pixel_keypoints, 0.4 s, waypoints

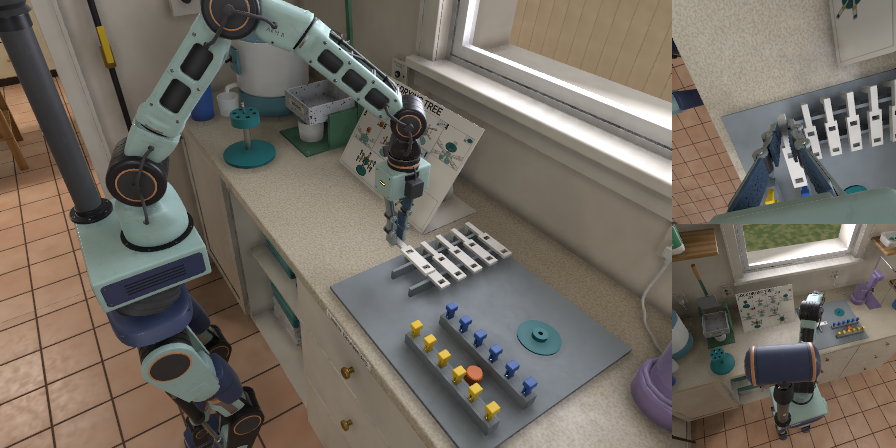R 134 22 1038, 1 77 63, 86 -33 39, 13. Base. Camera 793, 0 -78 -63

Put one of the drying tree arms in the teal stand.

R545393501539465503546460498 B500500500
